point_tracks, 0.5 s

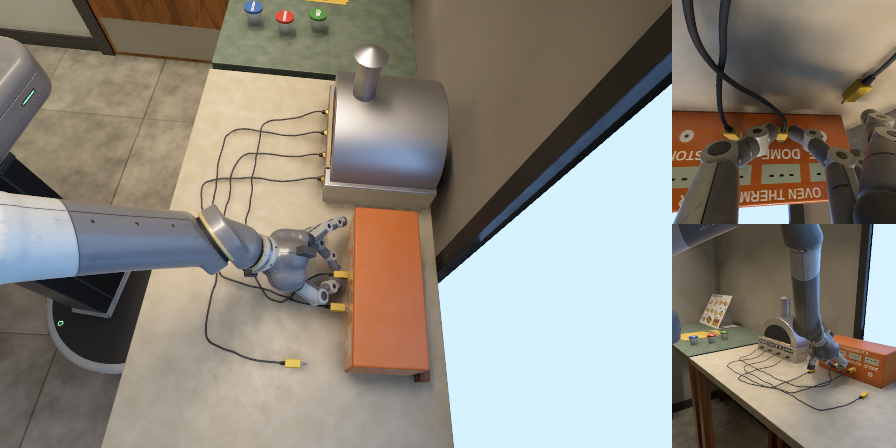R -8 101 723, 63 28 73, -4 -92 39, 11, tips 0 -20 176, 30 106 171, 0 14 178, -30 106 171. Camera 738, 9 -45 -89
0: (289.0, 260.1, 0.636)
1: (331.6, 279.5, 0.717)
2: (331.0, 264.7, 0.729)
3: (0.000, -0.020, 0.176)
4: (0.030, 0.106, 0.171)
5: (0.000, 0.014, 0.178)
6: (-0.030, 0.106, 0.171)

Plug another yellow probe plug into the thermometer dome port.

0: (288.5, 260.0, 0.636)
1: (331.3, 282.5, 0.715)
2: (330.5, 261.7, 0.732)
3: (0.000, -0.027, 0.176)
4: (0.030, 0.112, 0.167)
5: (0.000, 0.022, 0.178)
6: (-0.030, 0.112, 0.167)
